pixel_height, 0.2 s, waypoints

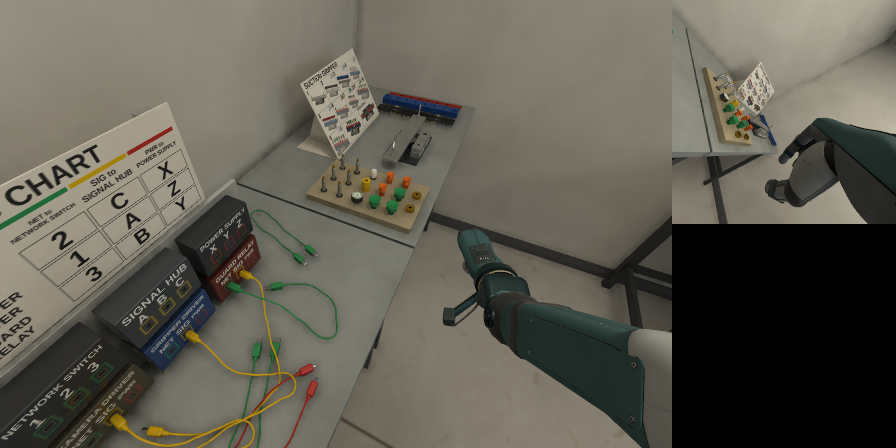R 274 513 413, 28 80 53, -15 -51 85, 16, tips 15 25 124, 15 69 126, 6 43 74. Base. Head 57 46. Camera 701, 0 72 70, 100 0 0

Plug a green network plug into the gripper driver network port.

R439252186498486494501t500500500i501500499m500500500 B500500499 E499500
